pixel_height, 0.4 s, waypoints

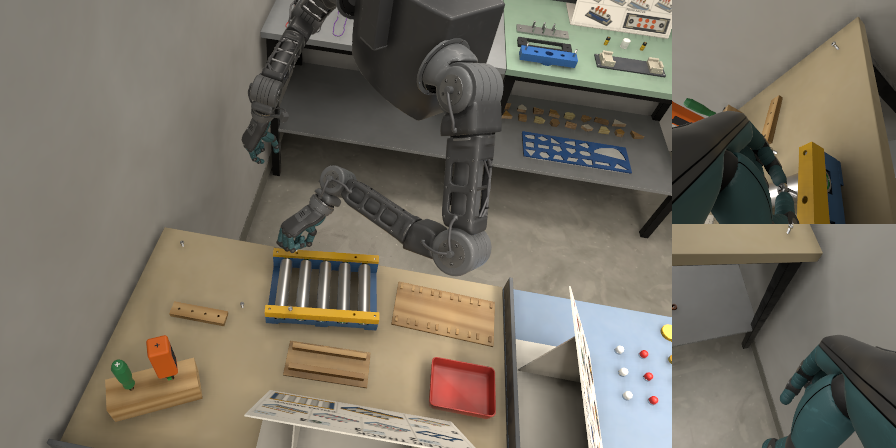R -137 1127 1171, 37 90 21, -79 43 -45, 23, tips 15 20 124, 15 73 126, 6 43 74, -10 40 66. L -38 1129 821, 1 96 -29, 92 10 37, 1, tips 17 -34 107, 19 -56 108, 7 -44 71, -10 -40 63. Base. Camera 1211, 5 78 63, 100 -6 0

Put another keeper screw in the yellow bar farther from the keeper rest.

R267154084500500500501t500500500i500500500m500500500r500500500 L295252074499501500499t500499499i500501499m500500502r500500500 B499499500
